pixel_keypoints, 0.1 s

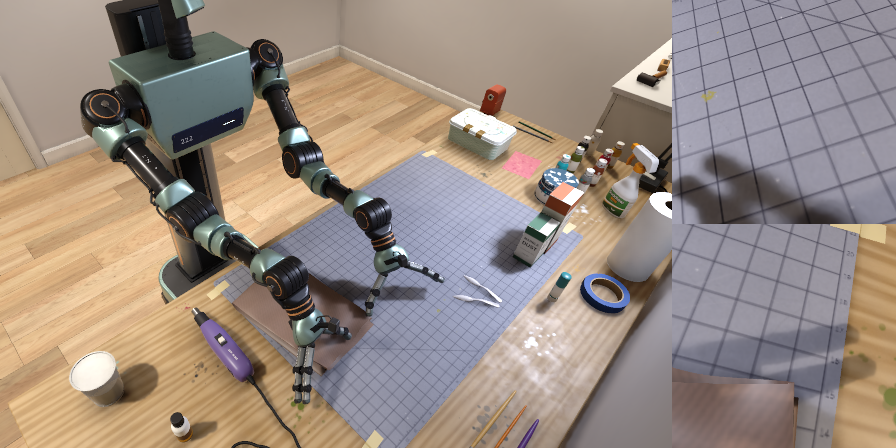R -15 320 955, 37 90 24, -47 41 -78, 126, tips 0 -102 125, 12 102 128, -12 101 129. L 179 193 1102, 37 92 12, -89 39 -22, 126, tips 0 102 125, 12 -102 129, -12 -102 129. Camera 916, 4 -72 -70

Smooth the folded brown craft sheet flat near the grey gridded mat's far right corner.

R471648503507686502475752501t500500500i500499500m500501499 L551551497543634497592597497t500500500i500500500m500499499
